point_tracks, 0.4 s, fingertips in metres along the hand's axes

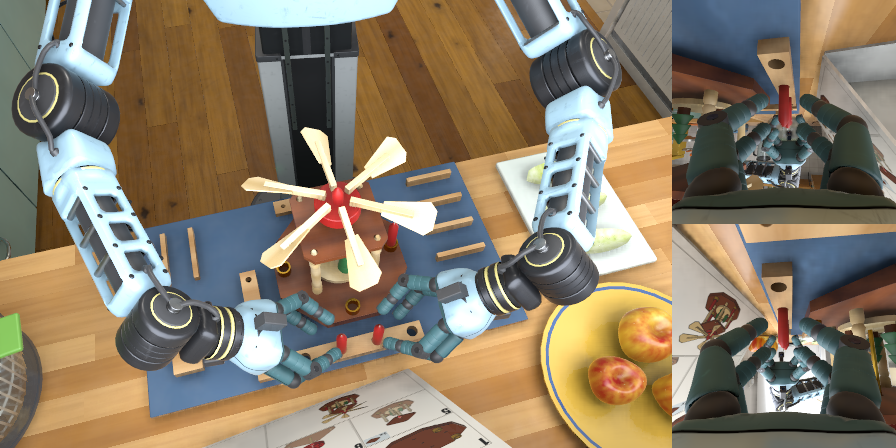R -21 153 680, 74 20 64, -19 -85 50, 32, tips 19 -24 131, 19 24 131, -19 23 131, -19 -24 131. L 82 138 694, -75 41 52, 11 86 -50, 32, tips 19 24 131, 19 -24 131, -19 -24 131, -19 24 131. Base. Camera 738, 0 -51 -86
0: (239.9, 333.7, 0.604)
1: (322.2, 359.1, 0.668)
2: (315.3, 321.4, 0.693)
3 thumb: (0.019, -0.024, 0.131)
4 index: (0.019, 0.024, 0.131)
5 middle: (-0.019, 0.023, 0.131)
6 ring: (-0.019, -0.024, 0.131)
10: (476.6, 295.8, 0.631)
11: (400.1, 344.7, 0.681)
12: (393.3, 307.8, 0.707)
13 thumb: (0.019, 0.024, 0.131)
14 index: (0.019, -0.024, 0.131)
15 middle: (-0.019, -0.024, 0.131)
16 ring: (-0.019, 0.024, 0.131)
base: (0.000, 0.000, 0.000)

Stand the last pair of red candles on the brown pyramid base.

0: (250.0, 336.3, 0.616)
1: (330.3, 361.0, 0.679)
2: (322.9, 323.9, 0.705)
5 middle: (-0.019, 0.024, 0.131)
10: (468.5, 299.8, 0.640)
11: (393.7, 348.0, 0.690)
12: (387.2, 311.4, 0.716)
